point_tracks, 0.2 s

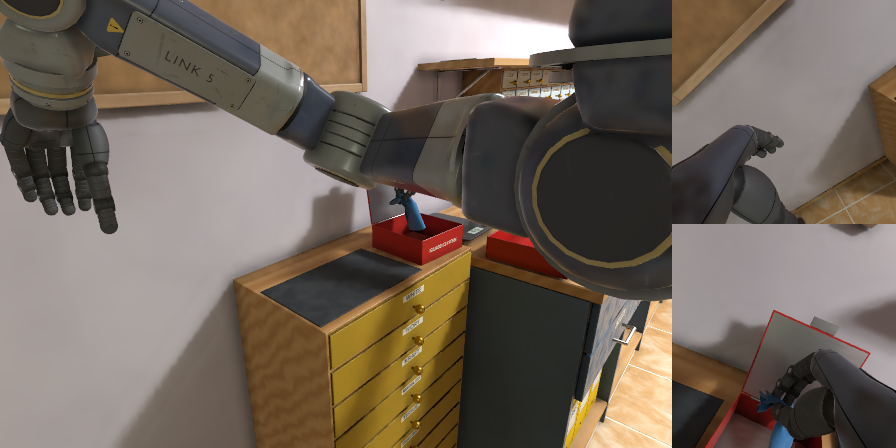R 171 -73 1000, -37 87 32, -62 -49 62, 0, tips 16 42 123, 24 56 125, 6 55 124, -10 43 56, -22 42 51. L -267 -14 436, 4 94 33, 70 21 -69, 96, tips 15 12 123, 21 -106 124, 4 -106 125, -13 -107 122, -28 -104 102. Camera 404, -4 -94 -33
0: (424.4, 149.4, 0.961)
1: (406.1, 195.8, 0.993)
2: (400.3, 192.2, 1.006)
3: (0.016, 0.042, 0.123)
4: (0.024, 0.056, 0.125)
5: (0.006, 0.055, 0.124)
6: (-0.010, 0.043, 0.056)
7: (-0.022, 0.042, 0.051)
10: (61.4, 95.3, 0.397)
11: (106.9, 221.0, 0.396)
12: (77.2, 201.4, 0.476)
13: (0.015, 0.012, 0.123)
14: (0.021, -0.106, 0.124)
15: (0.004, -0.106, 0.125)
16: (-0.013, -0.107, 0.122)
17: (-0.028, -0.104, 0.102)

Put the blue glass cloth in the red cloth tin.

0: (429.6, 155.6, 0.984)
1: (411.6, 200.6, 1.019)
2: (405.9, 197.0, 1.031)
3: (0.016, 0.050, 0.120)
4: (0.023, 0.051, 0.123)
5: (0.006, 0.052, 0.123)
6: (-0.011, 0.042, 0.056)
7: (-0.021, 0.042, 0.051)
10: (61.5, 95.3, 0.397)
11: (107.0, 221.0, 0.396)
12: (77.2, 201.4, 0.476)
